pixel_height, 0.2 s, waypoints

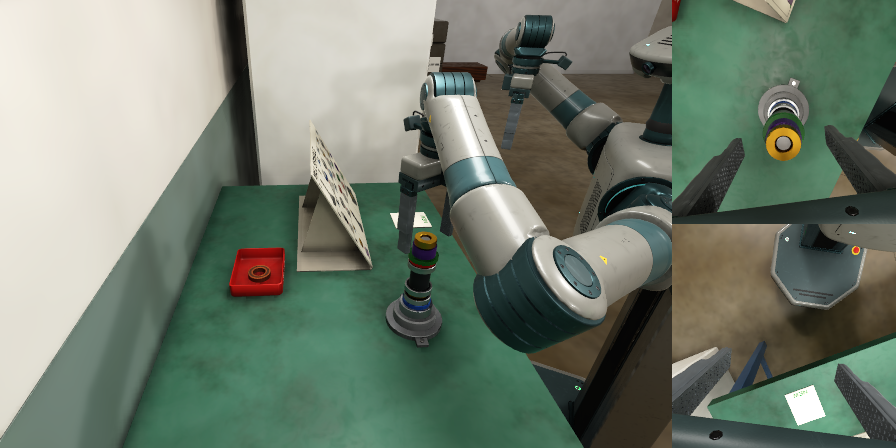R 477 343 1050, 0 100 0, -43 0 -90, 128. L 176 402 630, 0 100 0, 83 0 55, 100. Base. Camera 616, 1 51 86, 100 -1 0

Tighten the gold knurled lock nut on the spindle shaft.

R508136273 L426230227 B500500500
